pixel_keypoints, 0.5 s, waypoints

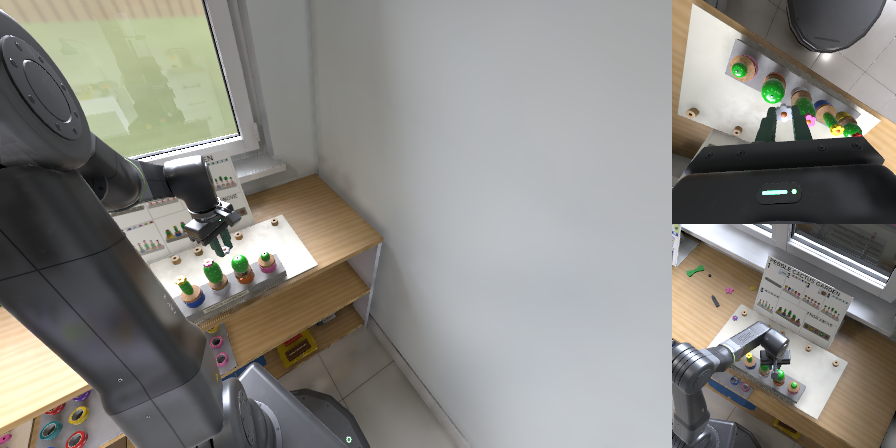R -299 65 672, -1 73 68, -40 63 -67, 21. Base. Camera 701, 0 -73 -69

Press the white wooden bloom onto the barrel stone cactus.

R386494555403535542395547555
